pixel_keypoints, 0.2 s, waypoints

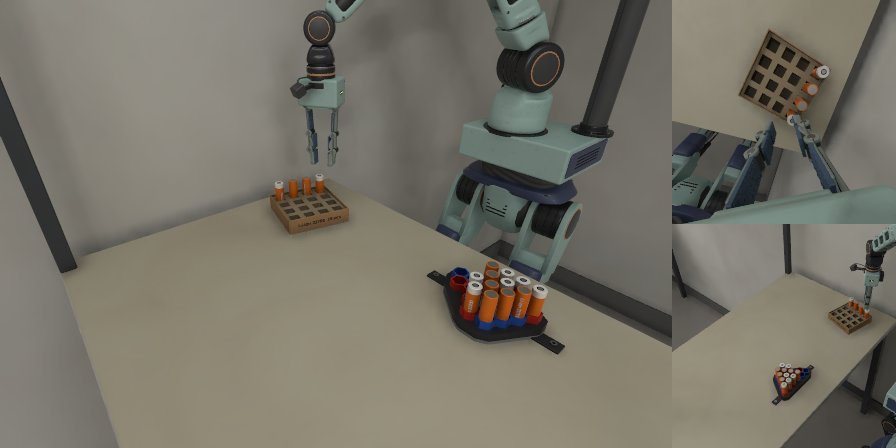R -32 -168 956, 0 87 49, -94 -16 30, 32. Base. Camera 462, 0 -87 -50

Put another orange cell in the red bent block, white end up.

R481334525492409525473404525 B500500500
